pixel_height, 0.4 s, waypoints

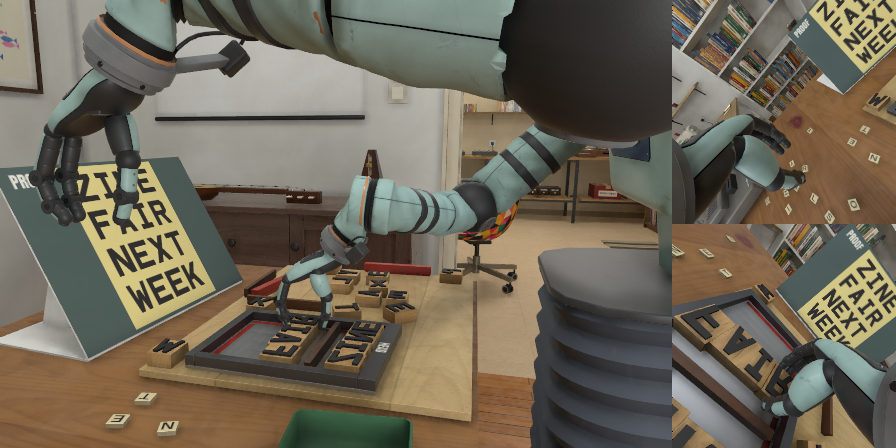R -46 273 727, 0 100 0, -96 0 29, 39, tips 12 13 105, 18 65 105, 3 65 105. L -197 62 418, 0 100 0, 96 0 -28, 34, tips 12 -16 105, 18 -63 105, 3 -63 105. Base. Camera 313, 0 17 99, 100 0 0

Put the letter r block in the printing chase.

R303321039500500500508t500496500i500505500m500504500 L096209252500500500501t500500500m500500500 B500500500
